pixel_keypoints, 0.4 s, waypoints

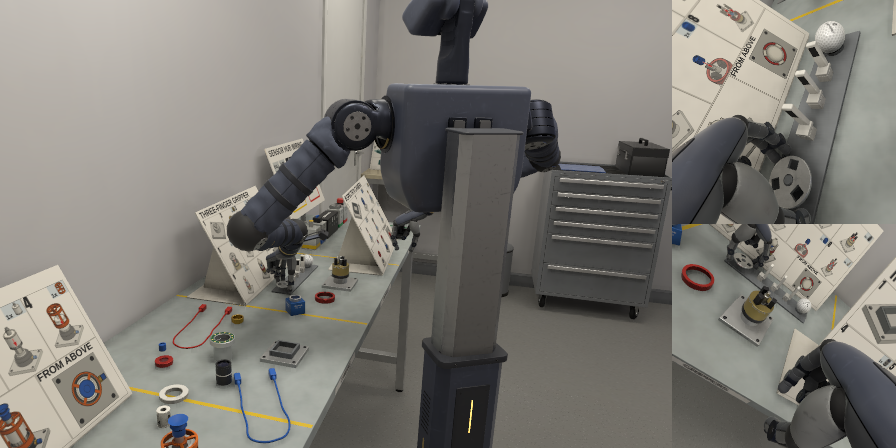R 217 74 1680, -3 96 27, -95 -11 29, 16, tips 15 25 124, 15 69 126, 7 43 74, -10 40 66, -21 39 60. L -158 182 1632, -3 96 26, 47 24 -85, 59, tips 15 -10 125, 24 -84 126, 6 -83 125, -10 -40 66, -22 -39 60. Base. Camera 632, 2 -96 -26

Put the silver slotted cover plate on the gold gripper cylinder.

R569479500t500501500i500499499m500500500r500500500l501500499 L449531500453591502445579498t500497500i500507500m500506500r500500500l500500500 B500500500
